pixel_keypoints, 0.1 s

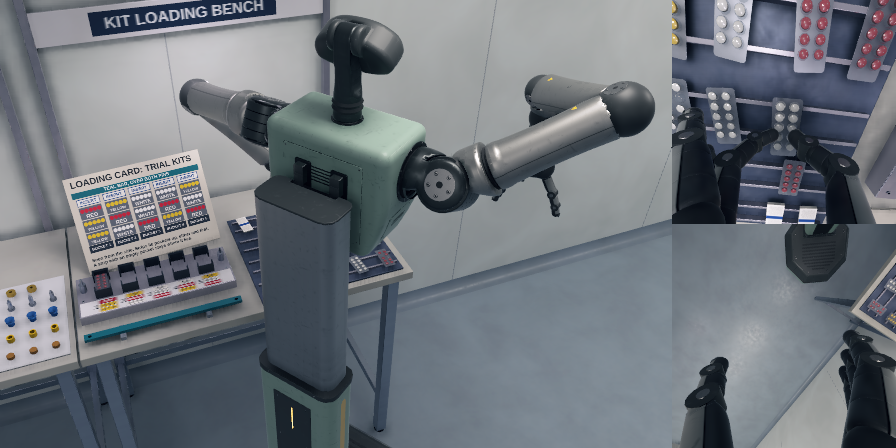R 481 -58 1606, -1 80 60, -83 -34 44, 126, tips 0 -75 145, 23 74 147, 0 74 147, -23 74 147. L -160 78 2001, 0 80 60, -91 25 -34, 10, tips 0 14 145, 23 -92 138, 0 -14 147, -23 -89 140. Base. Camera 1312, 1 -80 -60

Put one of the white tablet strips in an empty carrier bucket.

R698403500717478500661450500 L438480487437527489443526487t500486494i500503502m500522490r500499499 B500500500
